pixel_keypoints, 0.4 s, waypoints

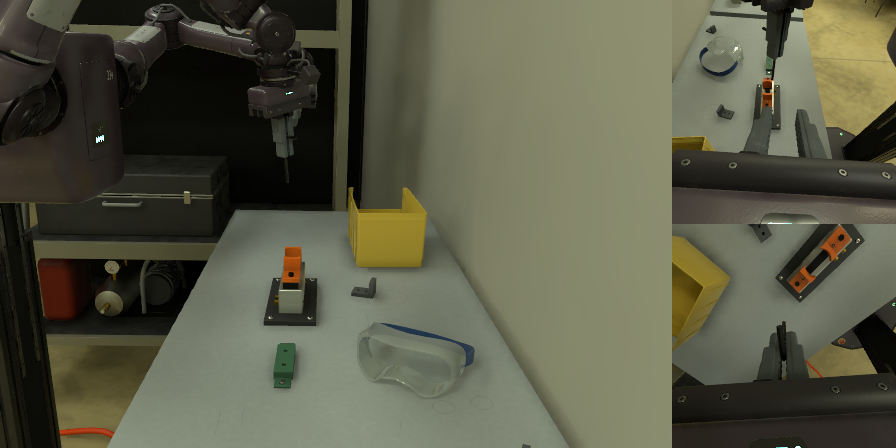R -95 -138 1054, 5 91 42, -65 35 -67, 4. L -105 -222 1206, -6 73 -68, -100 -4 4, 24. Base. Camera 460, 2 -95 -30

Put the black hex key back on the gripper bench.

R438284508449372521444378524 L456295500439342500460343500 B500500500
